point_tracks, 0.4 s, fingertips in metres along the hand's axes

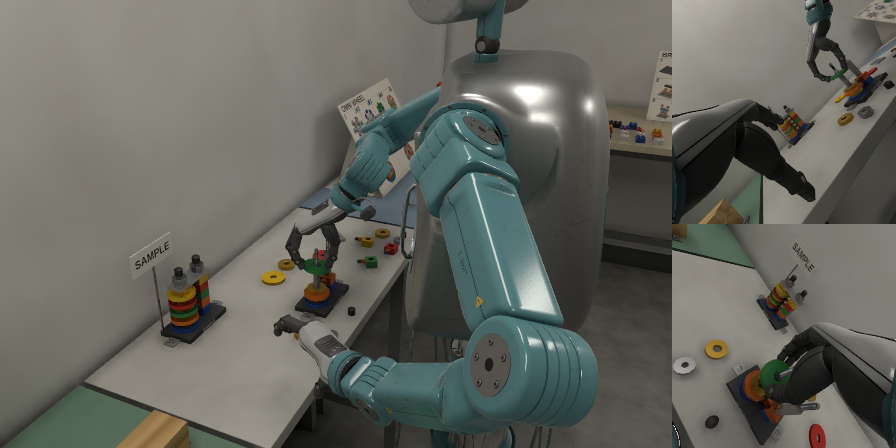R -43 78 1214, 0 90 44, -100 -1 4, 40, tips 15 19 124, 21 74 125, 4 75 125. L -56 224 978, -41 48 78, 49 83 -25, 96, tips 15 12 123, 21 -106 124, 4 -106 125. Base. Camera 710, 0 -90 -44
0: (312.8, 207.8, 1.160)
1: (328.7, 261.4, 1.213)
2: (299.3, 260.9, 1.215)
3 thumb: (0.015, 0.019, 0.124)
4 index: (0.021, 0.074, 0.125)
5 middle: (0.004, 0.075, 0.125)
10: (330.1, 335.0, 0.885)
11: (317.9, 391.0, 0.963)
12: (284.1, 328.1, 0.993)
13 thumb: (0.015, 0.012, 0.123)
14 index: (0.021, -0.106, 0.124)
15 middle: (0.004, -0.106, 0.125)
base: (0.000, 0.000, 0.000)

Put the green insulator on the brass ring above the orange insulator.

0: (312.7, 206.5, 1.159)
1: (327.7, 260.2, 1.211)
2: (300.3, 259.8, 1.214)
3 thumb: (0.015, 0.021, 0.124)
4 index: (0.021, 0.070, 0.125)
5 middle: (0.004, 0.074, 0.124)
10: (330.3, 335.0, 0.885)
11: (318.0, 390.9, 0.963)
12: (284.2, 328.0, 0.992)
